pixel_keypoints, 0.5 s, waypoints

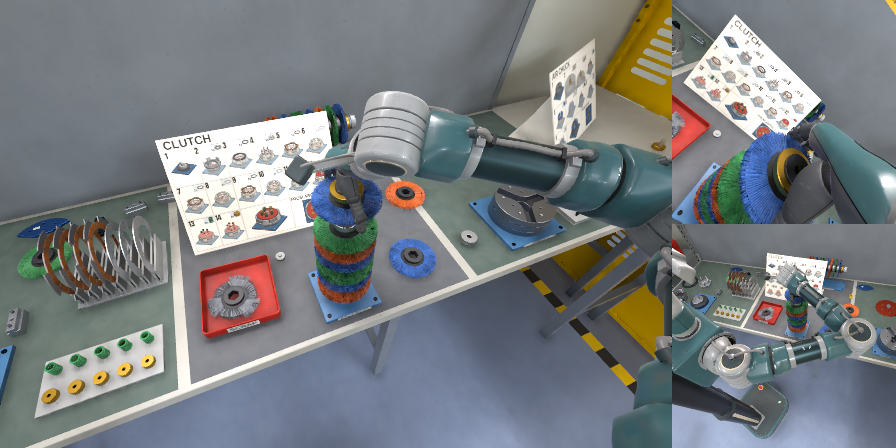R 15 -42 547, 4 62 78, -37 -72 59, 96, tips 15 -21 118, 22 114 120, 5 113 121, -12 108 121, -28 102 103. Base. Head -3 49. Camera 691, 0 -66 -75

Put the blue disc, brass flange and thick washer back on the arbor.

R506398538520512534496445530t497509503i498486505m500496501r501493502l500501499 B500500500
